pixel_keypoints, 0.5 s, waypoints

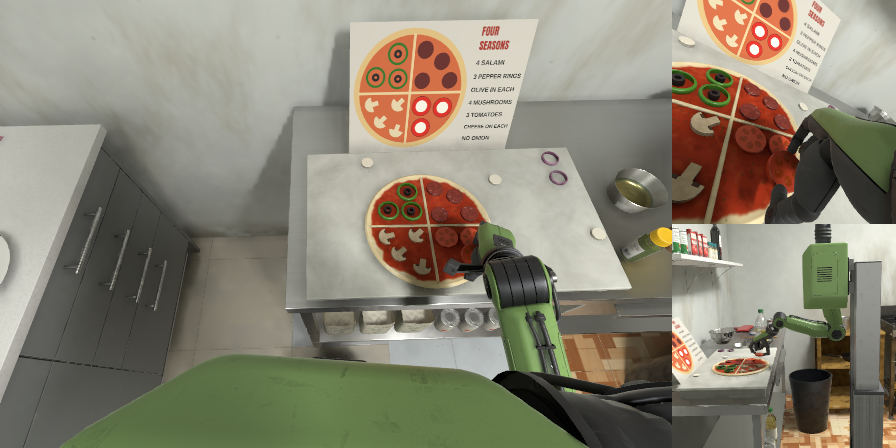R 279 66 675, 2 41 91, 38 -85 37, 28, tips 17 17 107, 17 75 108, 6 44 64, -10 42 58. Camera 1623, 0 -47 -88

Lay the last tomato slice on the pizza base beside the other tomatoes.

R639524515617563520618540511t500504499i501496499m500500500r500499501
